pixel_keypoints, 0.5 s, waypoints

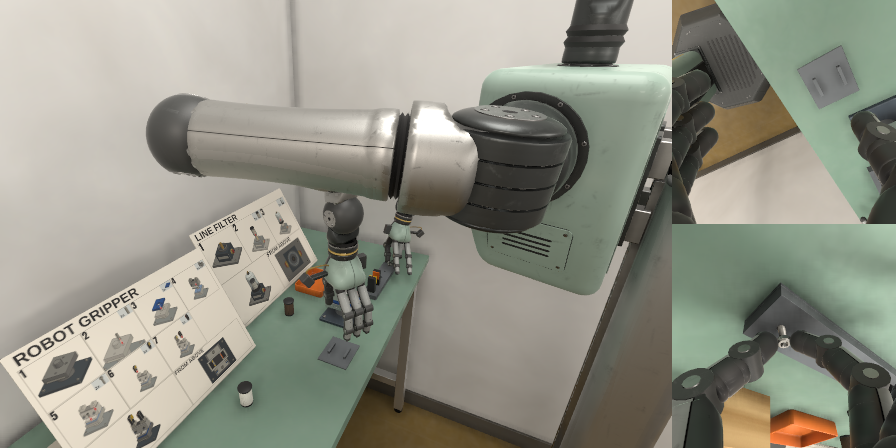R 191 129 1302, -24 92 31, 33 38 -86, 8, tips 0 -13 144, 23 98 133, 0 12 146, -23 95 136. L 13 192 787, 0 91 42, -49 -37 79, 99, tips 0 59 145, 23 -58 147, 0 -58 147, -23 -58 147. Base. Camera 714, 0 -90 -43

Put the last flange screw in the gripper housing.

R563491486552537483554540490t500502499i500497503m500498499r500502498 L506560500491608503521657497t500500500i500500500m500500500r500500500 B500500500
